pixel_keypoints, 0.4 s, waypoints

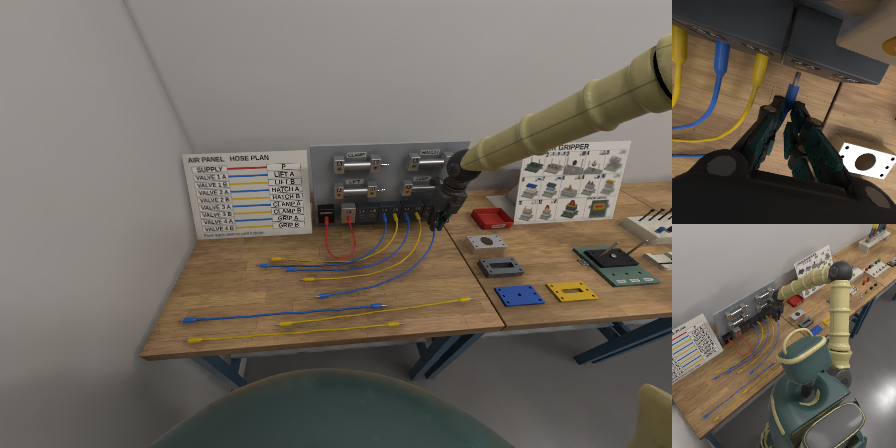R 342 -5 774, -1 65 76, 100 -5 5, 12. Head 6 43. Camera 610, 0 -73 -68

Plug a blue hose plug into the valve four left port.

R610457506594495506600495505 E499500
